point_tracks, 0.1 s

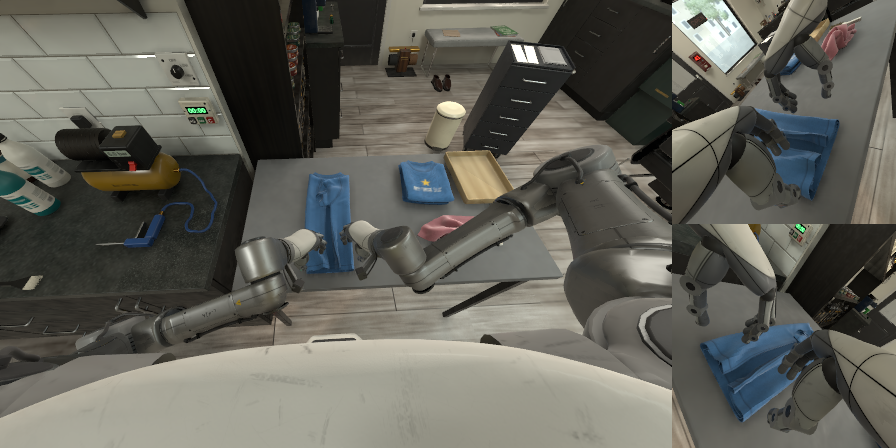R 52 76 670, -4 49 87, -52 -75 41, 50, tips 13 18 134, 25 84 135, 7 84 135, -11 85 131. L -70 100 657, 3 50 86, -56 72 -40, 50, tips 13 -18 134, 25 -84 135, 6 -84 135, -11 -84 131. Base. Camera 684, 0 -54 -84
0: (357.5, 229.5, 0.566)
1: (359.0, 257.8, 0.656)
2: (346.2, 239.1, 0.684)
3: (0.013, 0.018, 0.134)
4: (0.025, 0.084, 0.135)
5: (0.007, 0.084, 0.135)
6: (-0.011, 0.085, 0.131)
10: (304.9, 239.1, 0.553)
11: (303.6, 266.7, 0.643)
12: (318.1, 248.0, 0.671)
13: (0.013, -0.018, 0.134)
14: (0.025, -0.084, 0.135)
15: (0.006, -0.084, 0.135)
16: (-0.011, -0.084, 0.131)
base: (0.000, 0.000, 0.000)

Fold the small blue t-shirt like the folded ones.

0: (352.7, 238.5, 0.577)
1: (354.7, 265.0, 0.667)
2: (342.7, 245.9, 0.696)
3: (0.013, 0.017, 0.134)
4: (0.025, 0.083, 0.135)
5: (0.007, 0.083, 0.135)
6: (-0.011, 0.084, 0.132)
10: (305.4, 242.8, 0.565)
11: (305.2, 269.2, 0.656)
12: (317.6, 249.6, 0.684)
13: (0.014, -0.019, 0.134)
15: (0.006, -0.083, 0.135)
